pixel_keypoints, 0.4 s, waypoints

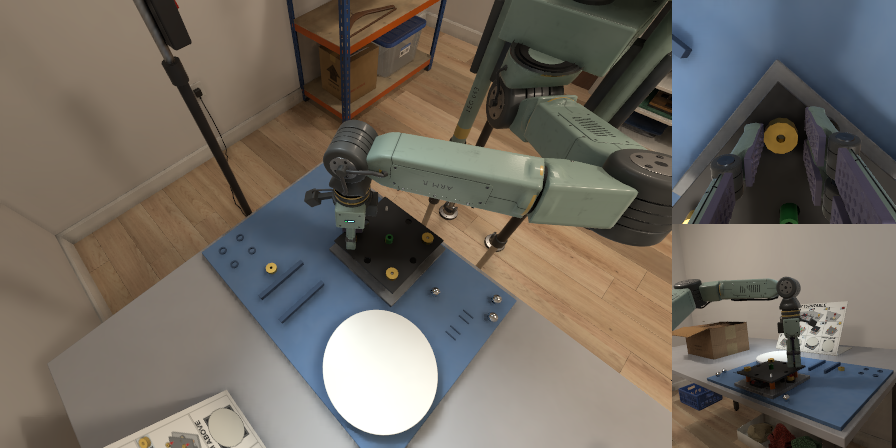R 34 23 666, 4 53 85, 11 -85 52, 31. Base. Camera 666, -4 -52 -85

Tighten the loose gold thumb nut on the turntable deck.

R515467499524525505507504495 B499500500
